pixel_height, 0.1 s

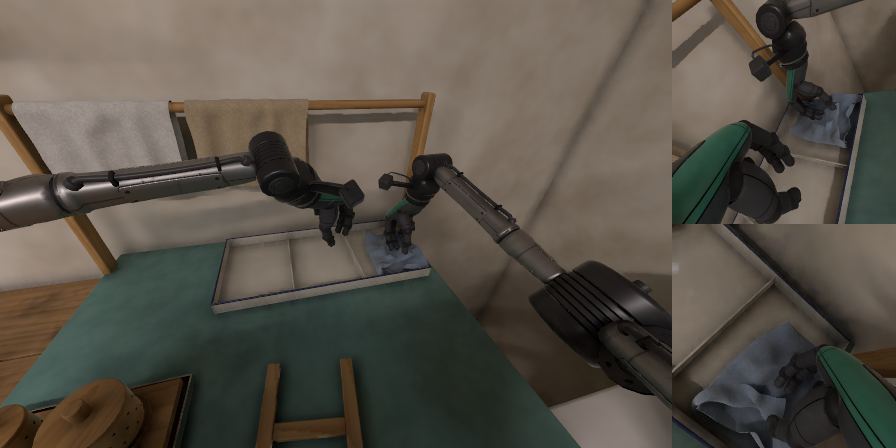R 170 388 491, 8 91 -41, -33 41 85, 31, tips 15 24 124, 24 70 126, 7 70 125, -10 40 66, -21 39 59. L 5 281 394, 7 99 11, -53 13 -84, 24, tips 15 -27 124, 24 -66 126, 6 -67 126, -10 -40 66, -21 -39 60. Base. Head -6 26. Camera 425, 1 54 84, 100 -1 0

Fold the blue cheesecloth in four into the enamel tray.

R399247036498499498511t500495500i500505500m500505500r500500500l500500500 L336233144500500500499t500500500i500500500m500500500r500500500l501500499 B500500500
